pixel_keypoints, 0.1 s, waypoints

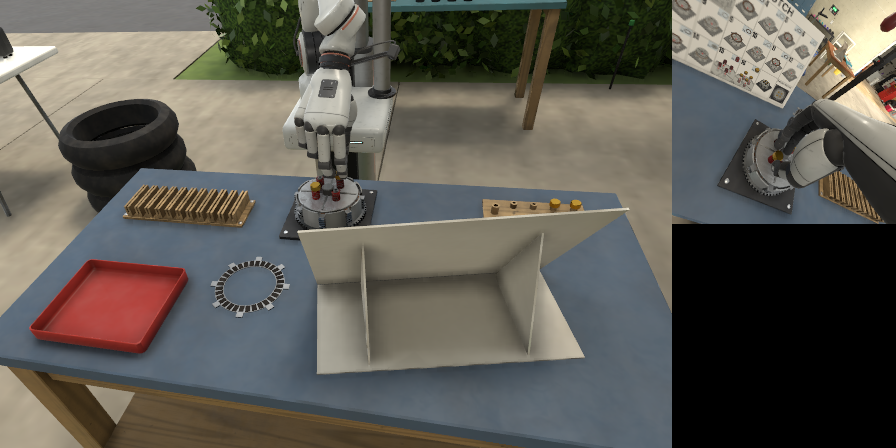R 8 -126 965, 6 76 65, -27 64 -72, 20, tips 21 46 177, 34 87 178, 9 87 177, -14 57 93, -31 56 84. Base. Camera 636, -7 -77 -64

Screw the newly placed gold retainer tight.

R499334499504404500501419498t500500500i500499500m500500500r500500500l500500499 B500501500
